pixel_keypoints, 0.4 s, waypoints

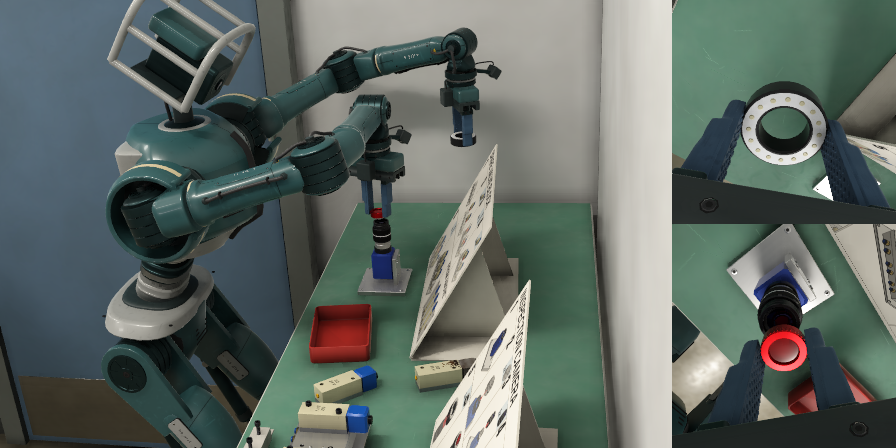R 85 -30 1932, 8 92 39, 82 16 -54, 31. L 284 -197 2126, 9 91 40, 18 38 -91, 55. Base. Camera 1740, -9 -91 -40

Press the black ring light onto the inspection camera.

R538391505533472504550476507 L623290500629374502620362498 B500500500
